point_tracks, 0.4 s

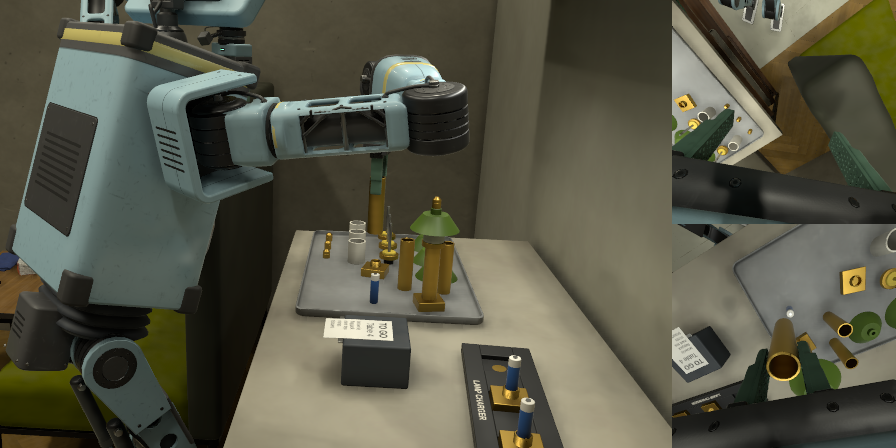R 84 -75 1352, -4 96 28, 26 -26 93, 32. L -252 -312 1646, -4 96 28, -64 -24 73, 110. Base. Camera 1382, 4 -96 -28
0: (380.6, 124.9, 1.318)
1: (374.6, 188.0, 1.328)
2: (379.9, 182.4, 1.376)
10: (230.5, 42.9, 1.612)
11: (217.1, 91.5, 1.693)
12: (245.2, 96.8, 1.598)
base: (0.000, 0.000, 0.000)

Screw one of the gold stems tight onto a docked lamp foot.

0: (393.0, 132.3, 1.231)
1: (383.7, 198.8, 1.246)
2: (393.6, 194.3, 1.283)
10: (230.6, 43.0, 1.612)
11: (217.2, 91.6, 1.694)
12: (245.3, 96.9, 1.598)
